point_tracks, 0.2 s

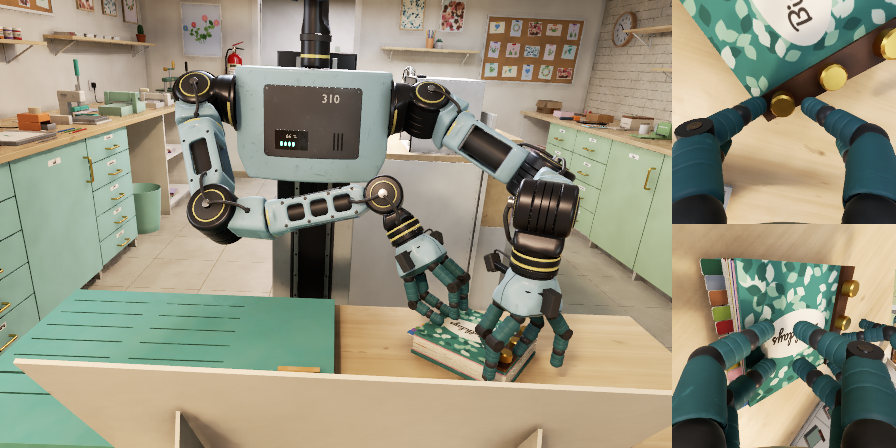R 189 144 764, 48 87 -11, 64 -43 -64, 14, tips 19 -15 131, 19 15 131, -19 15 131, -19 -15 131. L 253 188 648, -4 94 33, 95 -6 31, 27, tips 18 21 131, 19 -22 131, -19 -56 131, -19 56 131. Base. Camera 441, 4 -94 -33
0: (412.7, 246.3, 0.777)
1: (440.6, 312.5, 0.775)
2: (456.8, 306.2, 0.753)
3: (0.019, -0.015, 0.131)
4: (0.019, 0.015, 0.131)
5: (-0.019, 0.015, 0.131)
6: (-0.019, -0.015, 0.131)
10: (529.7, 279.2, 0.608)
11: (527.8, 353.5, 0.655)
12: (500.4, 358.5, 0.641)
13: (0.018, 0.021, 0.131)
14: (0.019, -0.022, 0.131)
15: (-0.019, -0.056, 0.131)
16: (-0.019, 0.056, 0.131)
base: (0.000, 0.000, 0.000)

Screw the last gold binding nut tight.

0: (412.5, 252.6, 0.778)
1: (436.7, 320.1, 0.781)
2: (459.4, 311.8, 0.751)
3: (0.019, -0.029, 0.134)
5: (-0.019, 0.014, 0.131)
6: (-0.019, -0.036, 0.134)
10: (533.3, 280.1, 0.610)
11: (526.4, 350.9, 0.664)
12: (508.6, 362.4, 0.636)
13: (0.018, 0.022, 0.131)
